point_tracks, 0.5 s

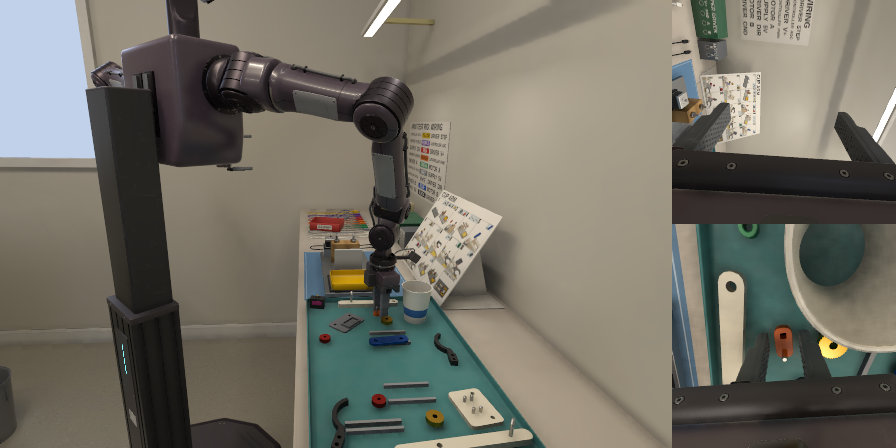R 118 228 982, -2 97 26, 31 25 -92, 30. L -336 -274 1424, 100 0 5, 2 -97 -25, 110. Base. Camera 1349, 2 -97 -26
0: (381.7, 266.7, 0.950)
1: (375.5, 304.6, 1.005)
2: (383.5, 313.5, 0.959)
10: (216.1, 151.2, 1.418)
11: (247.0, 134.3, 1.407)
12: (248.4, 168.6, 1.440)
base: (0.000, 0.000, 0.000)

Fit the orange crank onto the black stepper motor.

0: (381.6, 266.9, 0.951)
1: (375.9, 305.4, 1.002)
2: (382.7, 313.1, 0.962)
10: (216.1, 151.3, 1.418)
11: (247.0, 134.3, 1.407)
12: (248.5, 168.7, 1.440)
